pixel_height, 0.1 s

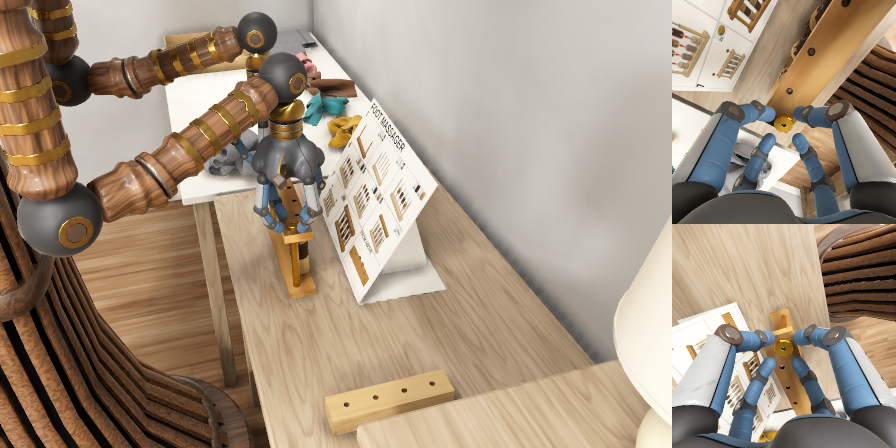R -95 650 980, 0 100 0, -67 0 74, 43, tips 0 -31 179, 32 0 179, 0 32 179, -32 0 179. L -165 650 1229, 0 100 0, 6 0 -100, 44, tips 0 32 179, 31 0 178, 0 -31 178, -32 0 179. Base. Camera 836, -1 56 83, 100 2 0

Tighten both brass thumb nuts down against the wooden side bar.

R291216187500454500499t500500500i500500500m500500500r500500500 L267157186500455500500t500500500i500501499m500500500r500500500
